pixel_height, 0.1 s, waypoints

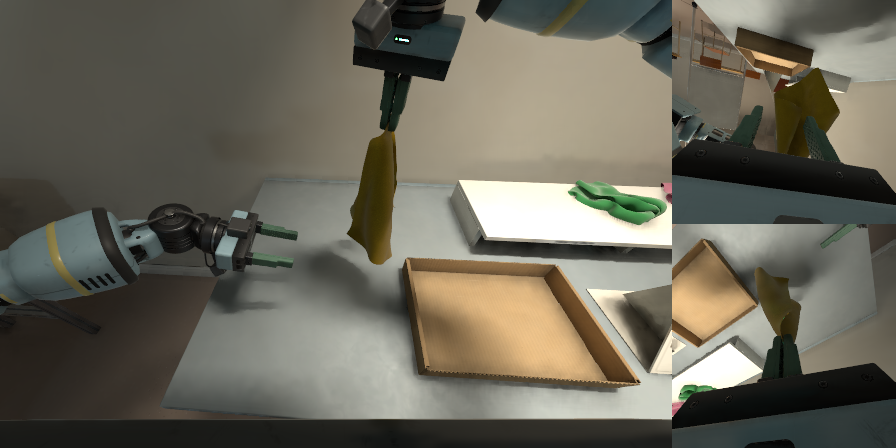R 80 145 358, 0 99 17, -92 -7 38, 2. L -93 373 296, 96 26 -1, 1 0 100, 58. Base. Head 0 46. Camera 569, 0 72 70, 100 0 0

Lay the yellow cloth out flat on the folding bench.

R388119423500493499498 L290247196500500500499 B500499500 E498501
